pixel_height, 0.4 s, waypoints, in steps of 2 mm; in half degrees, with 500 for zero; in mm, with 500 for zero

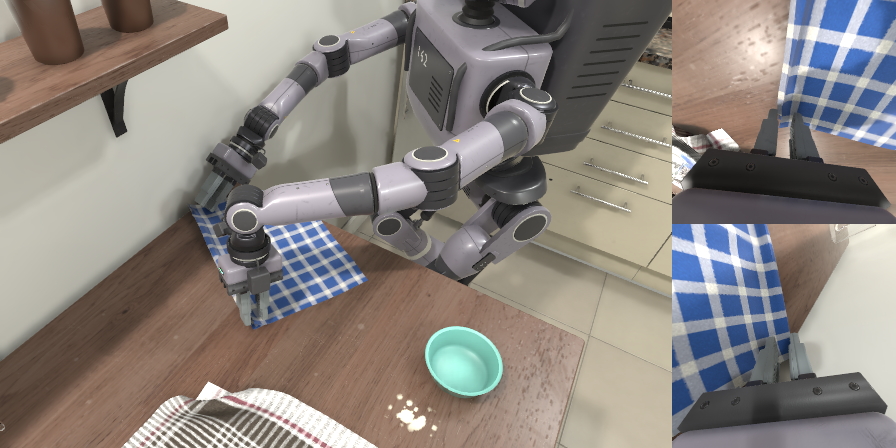R -266 692 764, -54 54 -64, -50 -82 -28, 18. L -131 699 485, -2 97 -23, 87 13 48, 20. Camera 1486, 1 70 71, 100 -2 0

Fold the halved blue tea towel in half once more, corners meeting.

R205190414499501499500 L241310402497501508500
